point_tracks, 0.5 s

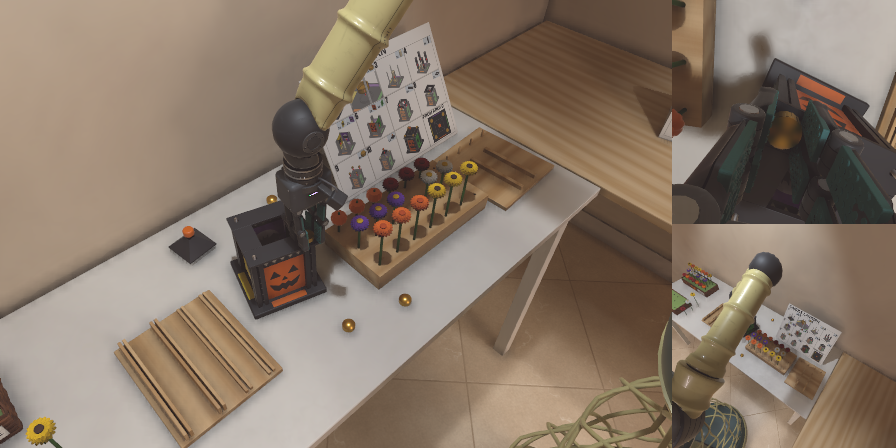R -53 15 957, 0 69 72, -82 41 -39, 22. Base. Camera 878, 0 -69 -73
0: (303.1, 182.2, 0.870)
1: (315.6, 226.5, 0.965)
2: (296.4, 236.0, 0.949)
base: (0.000, 0.000, 0.000)

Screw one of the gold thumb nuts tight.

0: (302.4, 182.3, 0.869)
1: (313.3, 233.5, 0.952)
2: (297.8, 228.2, 0.962)
